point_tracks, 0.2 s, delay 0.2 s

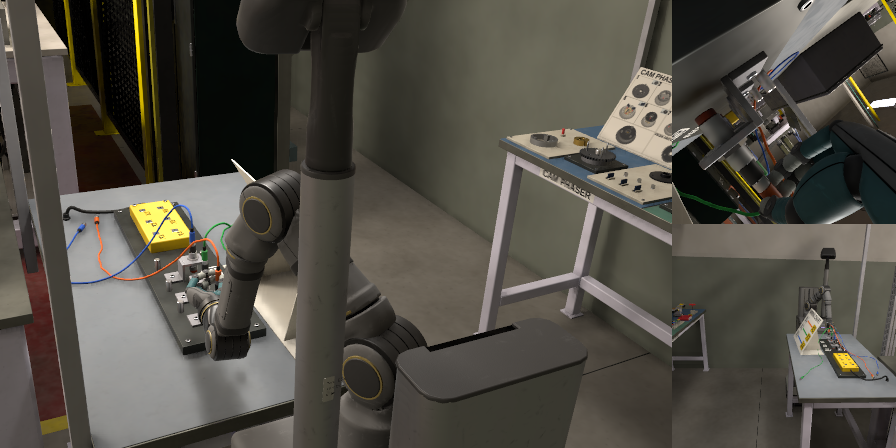R -236 107 1390, 26 -48 84, -96 -12 24, 8, tips 11 27 104, 18 48 105, 3 48 106. Base. Camera 1702, 5 -90 -43
0: (188.4, 313.1, 1.289)
1: (221.7, 278.5, 1.386)
2: (208.6, 276.5, 1.393)
3: (0.011, 0.027, 0.104)
4: (0.018, 0.048, 0.105)
5: (0.003, 0.048, 0.106)
base: (0.000, 0.000, 0.000)

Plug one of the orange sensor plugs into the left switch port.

0: (188.4, 312.4, 1.289)
1: (223.5, 278.1, 1.385)
2: (207.2, 275.6, 1.393)
3: (0.010, 0.023, 0.104)
4: (0.019, 0.053, 0.106)
5: (0.003, 0.054, 0.106)
